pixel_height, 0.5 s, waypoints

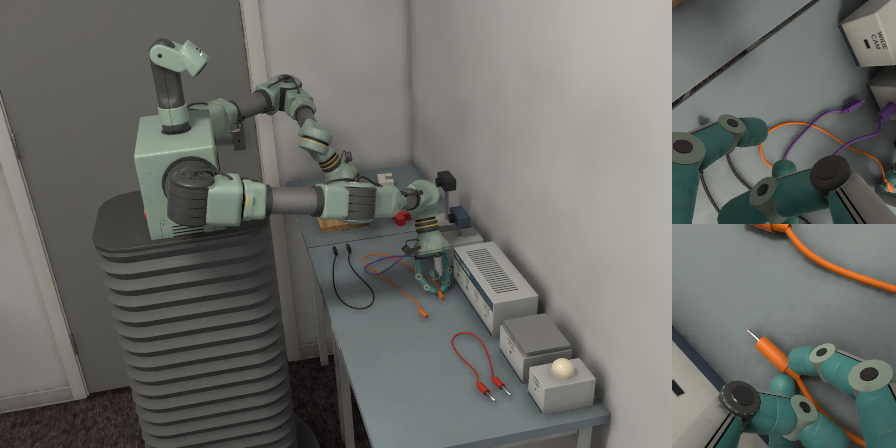R 192 1016 1570, 13 88 -45, -24 47 85, 19, tips 0 28 102, 11 5 146, -11 6 146. L 5 894 1833, 46 88 7, 87 -47 12, 32, tips 0 -29 103, 18 -10 146, -19 -10 146. Base. Camera 1033, -3 46 89, 100 7 0

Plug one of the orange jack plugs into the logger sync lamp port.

R438288014500499500481i486496494m514496492 L360205138500500500501t500500500i500500500m500500500 B500500500
